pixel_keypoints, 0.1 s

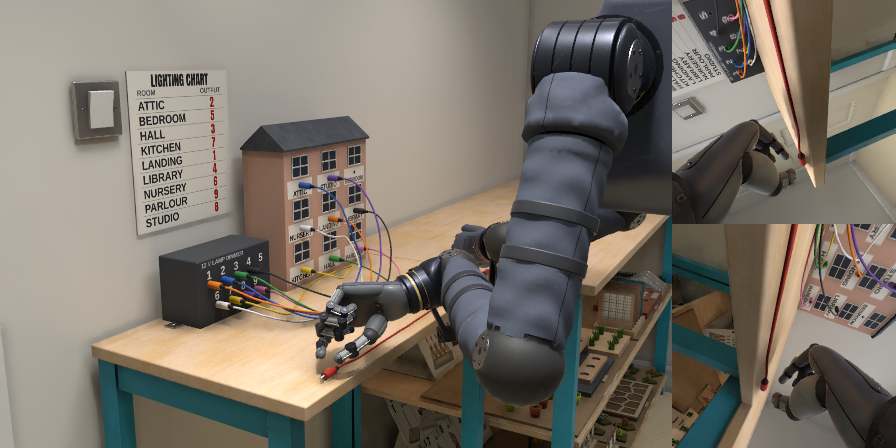R 299 75 1472, 50 20 84, -85 -11 52, 5, tips 15 32 124, 16 62 125, 7 43 75, -10 40 66, -21 39 59. L -6 180 1006, -51 54 -67, 83 10 -55, 6, tips 15 -32 124, 16 -62 125, 7 -44 74, -10 -40 66, -21 -39 59. Base. Camera 1199, -1 -98 -21

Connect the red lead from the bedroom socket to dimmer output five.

R626540500654556498639553501t500500500i500500500m500500500l500500500 L536614499505696497486690499t500500500i500500500m500500500r500501500l500499499 B500500500
